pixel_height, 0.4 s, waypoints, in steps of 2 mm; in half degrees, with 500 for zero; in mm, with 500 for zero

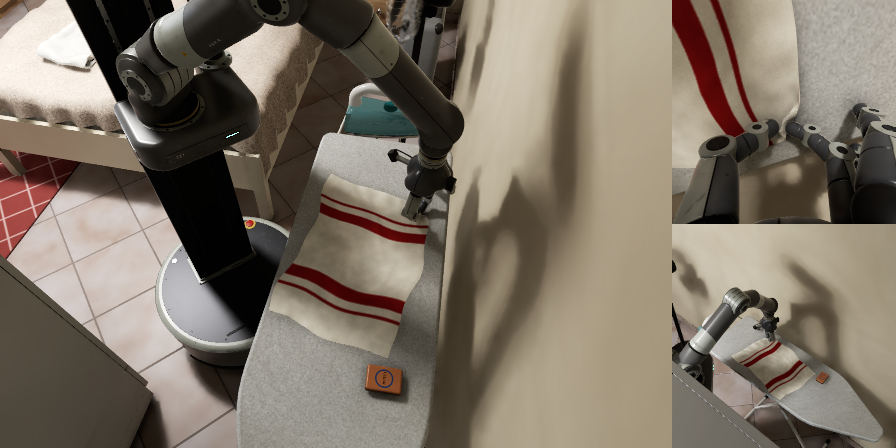R 203 862 672, 0 100 0, 61 0 79, 7, tips 0 -19 173, 30 97 175, 0 12 174, -30 107 171. Camera 1763, 0 81 59, 100 0 0

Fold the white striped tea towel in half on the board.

R417210451500500500493t500504500i500497502m500496500r500500500
